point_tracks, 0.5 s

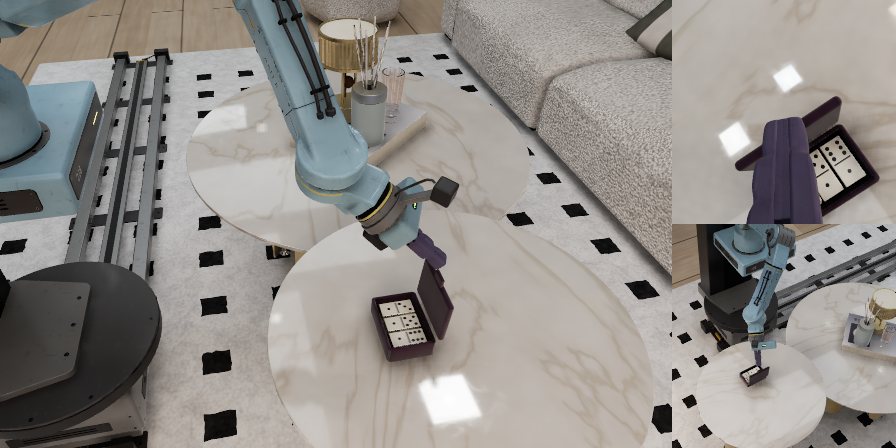R 133 43 706, 72 61 31, -22 64 -74, 0. Camera 1161, 0 -76 -65
0: (371.4, 198.9, 0.668)
1: (435.6, 250.6, 0.713)
2: (434.4, 260.9, 0.698)

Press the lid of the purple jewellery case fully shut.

0: (387.6, 199.6, 0.677)
1: (449.8, 250.7, 0.722)
2: (448.9, 260.8, 0.707)
